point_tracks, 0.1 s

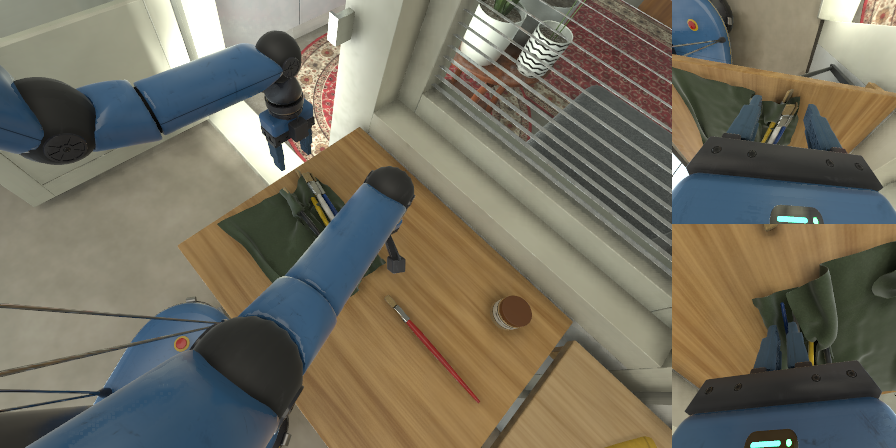R 57 47 706, -9 43 90, -86 43 -29, 14. L -94 -149 734, 0 53 85, 76 -55 35, 60. Base. Camera 679, 9 -43 -90
0: (373.7, 220.8, 0.598)
1: (369.1, 242.2, 0.711)
2: (355.5, 249.4, 0.701)
10: (285.0, 108.7, 0.633)
11: (306.4, 145.3, 0.748)
12: (276.6, 163.2, 0.720)
base: (0.000, 0.000, 0.000)

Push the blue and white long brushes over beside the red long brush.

0: (372.7, 221.8, 0.601)
1: (368.4, 242.9, 0.714)
2: (354.9, 250.1, 0.704)
10: (284.8, 108.7, 0.632)
11: (306.3, 145.2, 0.748)
12: (276.6, 163.2, 0.720)
